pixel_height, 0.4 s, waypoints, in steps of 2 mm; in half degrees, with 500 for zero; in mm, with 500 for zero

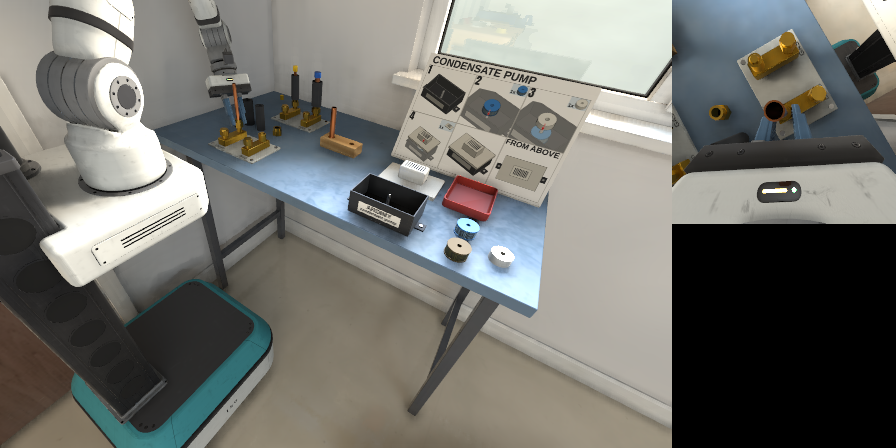R -254 366 868, 27 87 -41, -83 0 -55, 21. Camera 1222, 6 64 76, 100 -9 0

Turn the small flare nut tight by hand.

R237120428501536500496
